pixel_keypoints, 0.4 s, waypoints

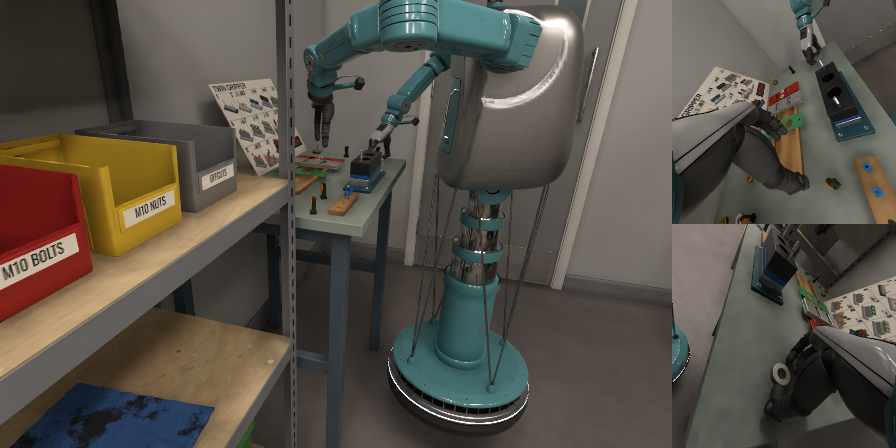R 155 -230 1539, -3 93 38, -76 22 -62, 25, tips 16 19 107, 16 75 108, 6 43 74. L -33 -222 1097, -3 93 37, 14 37 -92, 70, tips 15 -4 124, 21 -89 125, 4 -89 125. Base. Camera 1210, 3 -93 -37

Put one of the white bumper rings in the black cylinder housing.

R543358501546405503536408499t500499500i500501500m500500501 L487300500488376496485367503t500499500i500499500m500499500 B500500500
